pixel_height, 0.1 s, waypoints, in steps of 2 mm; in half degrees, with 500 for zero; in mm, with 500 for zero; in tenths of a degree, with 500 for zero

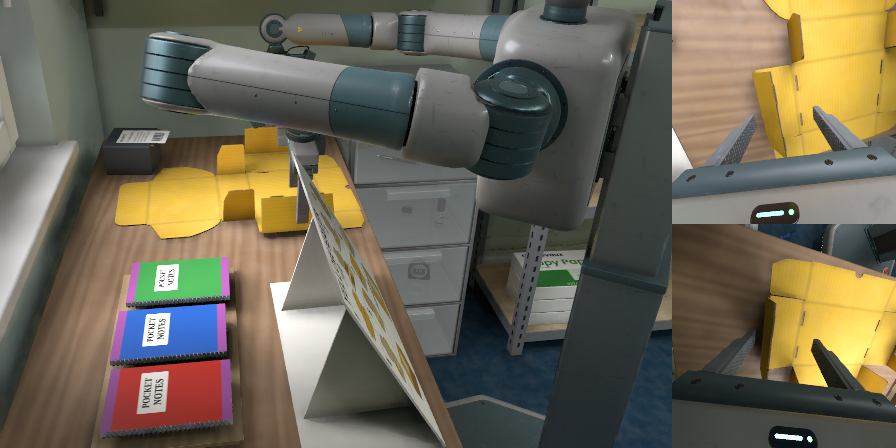R -122 643 1537, 5 97 -23, 19 -24 -95, 100. L -59 645 1217, -5 97 23, -19 -24 95, 100. Base. Camera 1492, 1 50 87, 100 -3 0

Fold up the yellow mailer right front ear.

R304136424501500501500 L330196422500500500503 B500500500
